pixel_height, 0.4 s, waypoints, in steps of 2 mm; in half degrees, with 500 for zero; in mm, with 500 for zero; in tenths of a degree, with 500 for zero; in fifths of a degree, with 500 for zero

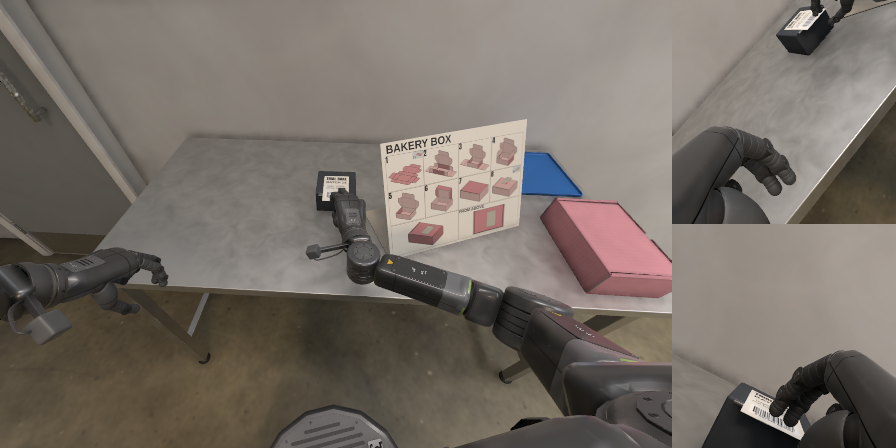R 2 517 530, -24 65 73, 3 -74 67, 26, tips 15 26 124, 23 67 125, 6 67 125, -10 40 66, -21 39 60. L -342 450 238, 4 100 8, -39 8 -92, 41, tips 15 -19 125, 24 -75 125, 6 -75 126, -10 -40 66, -21 -40 59. Base. Head -12 46. Camera 1402, 1 74 67, 100 -1 0

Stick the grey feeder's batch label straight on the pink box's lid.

R335197438500500500501t500500500i500500500m500500500r499500500l500500500 L145292476500500500501t500500500i500500501l500500499
